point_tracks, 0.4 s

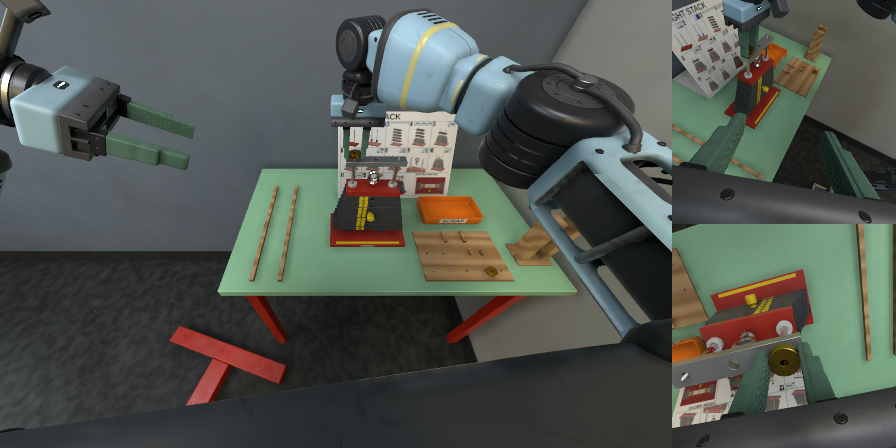R 46 -172 541, 0 66 75, -100 -2 2, 29. L -212 -111 307, 80 16 58, 31 72 -62, 74. Base. Head -7 49. Camera 589, 0 -66 -75
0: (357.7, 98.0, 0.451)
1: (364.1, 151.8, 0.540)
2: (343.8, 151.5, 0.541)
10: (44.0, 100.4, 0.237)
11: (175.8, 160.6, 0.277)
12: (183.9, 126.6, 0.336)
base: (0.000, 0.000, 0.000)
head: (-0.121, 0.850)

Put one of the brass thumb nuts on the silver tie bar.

0: (356.5, 98.4, 0.452)
1: (355.5, 153.7, 0.537)
2: (350.4, 150.0, 0.548)
10: (43.8, 100.2, 0.237)
11: (175.6, 160.4, 0.277)
12: (183.7, 126.4, 0.336)
